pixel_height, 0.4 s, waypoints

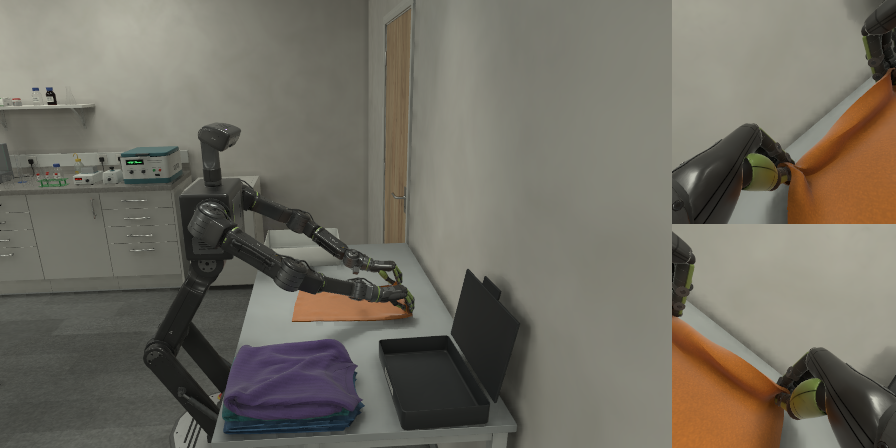R 252 810 1540, 56 82 11, 80 -58 16, 0, tips 13 40 124, 22 51 126, 2 50 125, -12 47 121, -27 49 110. L 243 816 1757, 56 82 -9, -81 57 14, 0, tips 14 -41 125, 22 -52 126, 4 -49 126, -13 -47 122, -27 -48 109. Base. Camera 852, -1 30 95, 100 2 0

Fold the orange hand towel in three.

R409308036500500499500t507539478i496475487m504490494l500501500 L399285029500499499501t506458477i496524488m501514492l500499500 B500500500
